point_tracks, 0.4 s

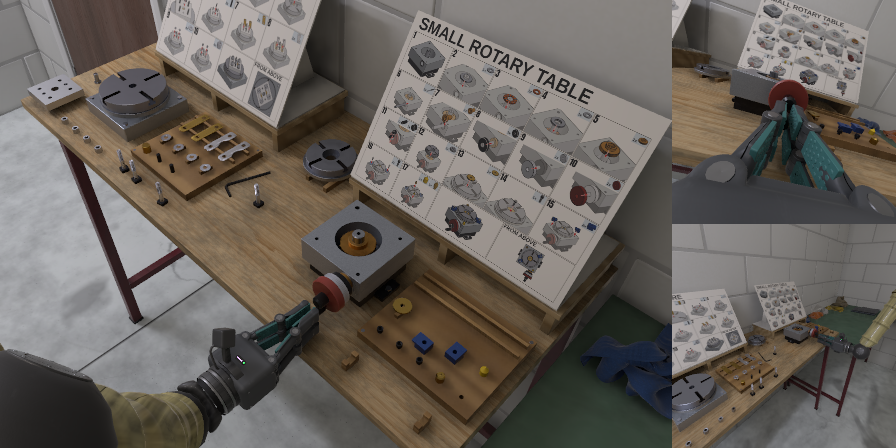R -46 145 908, 70 -50 50, 71 50 -49, 7. Base. Camera 1650, 0 -70 -71
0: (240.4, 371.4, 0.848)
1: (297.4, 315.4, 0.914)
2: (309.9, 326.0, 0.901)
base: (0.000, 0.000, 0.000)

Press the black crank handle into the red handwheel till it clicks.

0: (243.7, 368.9, 0.850)
1: (301.8, 314.6, 0.915)
2: (311.2, 322.5, 0.905)
